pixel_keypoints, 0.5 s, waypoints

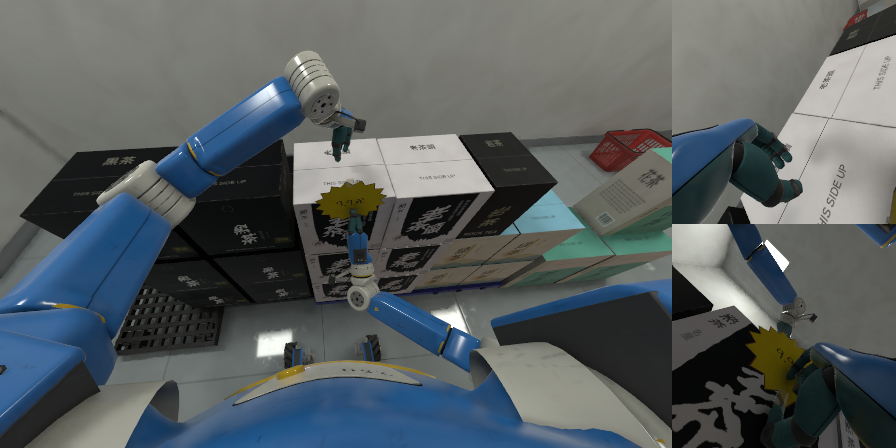R 42 -23 638, -10 -82 56, 0 -56 -83, 28, tips 17 18 106, 16 77 108, 6 44 74. L 12 -185 573, 1 57 82, -33 77 -54, 27, tips 15 -26 124, 21 -68 125, 5 -69 125. Base. Head -5 55. Camera 1348, 0 -57 -82

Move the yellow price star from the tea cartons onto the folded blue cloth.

R520543502513494508514478497t499499500i500500500m500500500 L513319343512412361511389380t500501500i500499500m500500500 B500500500 E501500
